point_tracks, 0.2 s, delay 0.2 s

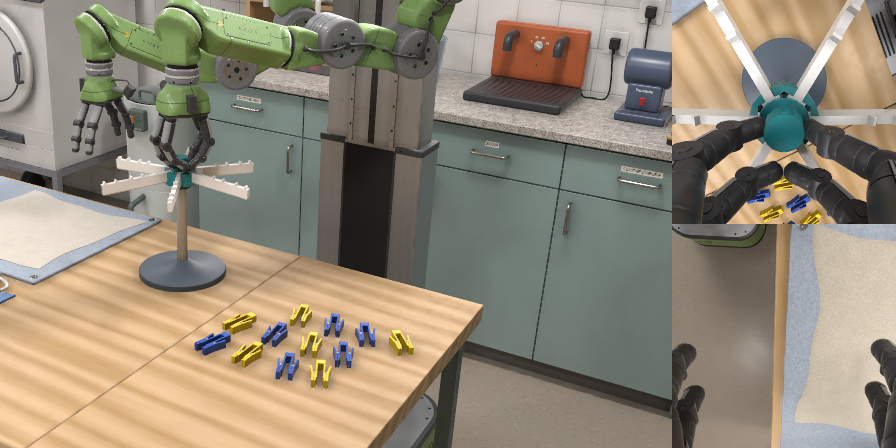R -524 -191 1912, -4 92 38, -40 33 -85, 126, tips 18 -74 147, 18 74 147, -18 74 147, -18 -74 147. L -282 -116 1572, -5 92 38, 85 -16 50, 23, tips 18 19 147, 18 -20 146, -18 -8 143, -18 8 143. Base. Camera 741, 5 -92 -38
0: (99.7, 86.1, 1.867)
1: (123.0, 130.8, 1.975)
2: (81.8, 146.8, 1.850)
3: (0.018, -0.074, 0.147)
4: (0.018, 0.074, 0.147)
5: (-0.018, 0.074, 0.147)
6: (-0.018, -0.074, 0.147)
10: (181.9, 97.2, 1.527)
11: (193.9, 159.2, 1.583)
12: (172.2, 162.0, 1.562)
13: (0.018, 0.019, 0.147)
14: (0.018, -0.020, 0.146)
15: (-0.018, -0.008, 0.143)
16: (-0.018, 0.008, 0.143)
base: (0.000, 0.000, 0.000)

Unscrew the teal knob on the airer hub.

0: (99.8, 86.1, 1.867)
1: (123.0, 130.8, 1.975)
2: (81.7, 146.7, 1.850)
10: (187.6, 95.4, 1.540)
11: (190.5, 156.1, 1.598)
12: (187.0, 160.6, 1.572)
13: (0.018, 0.011, 0.144)
14: (0.018, -0.009, 0.143)
15: (-0.018, -0.009, 0.143)
16: (-0.018, 0.009, 0.143)
